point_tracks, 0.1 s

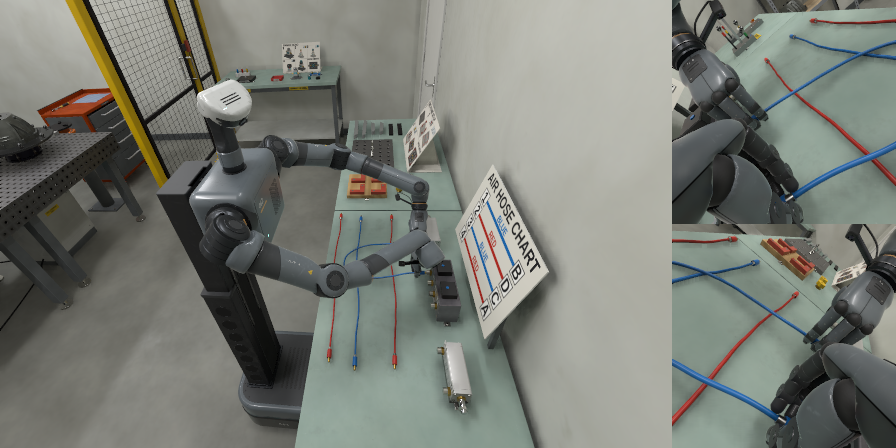R 304 181 1243, 7 76 64, 7 -65 76, 11, tips 17 33 124, 25 60 124, 6 61 125, -13 40 67. L 322 72 1366, 7 77 64, 13 -64 75, 10, tips 17 -32 124, 24 -57 125, 6 -60 125, -13 -40 67. Base. Camera 1012, -8 -76 -64
0: (418.0, 248.1, 1.166)
1: (415.7, 273.8, 1.232)
2: (414.7, 267.7, 1.255)
3: (0.017, 0.033, 0.124)
4: (0.025, 0.060, 0.124)
5: (0.006, 0.061, 0.125)
6: (-0.013, 0.040, 0.067)
10: (414.6, 218.0, 1.289)
11: (412.1, 237.9, 1.377)
12: (412.4, 242.9, 1.355)
13: (0.017, -0.032, 0.124)
14: (0.024, -0.057, 0.125)
15: (0.006, -0.060, 0.125)
16: (-0.013, -0.040, 0.067)
base: (0.000, 0.000, 0.000)

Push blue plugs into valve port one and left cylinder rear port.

0: (418.1, 248.2, 1.166)
1: (415.7, 273.9, 1.232)
2: (414.8, 267.7, 1.255)
3: (0.017, 0.032, 0.124)
4: (0.025, 0.056, 0.124)
5: (0.006, 0.062, 0.124)
10: (414.6, 218.1, 1.290)
11: (412.2, 238.8, 1.374)
12: (412.4, 242.1, 1.359)
13: (0.017, -0.040, 0.121)
14: (0.023, -0.050, 0.123)
15: (0.006, -0.055, 0.123)
16: (-0.013, -0.040, 0.066)
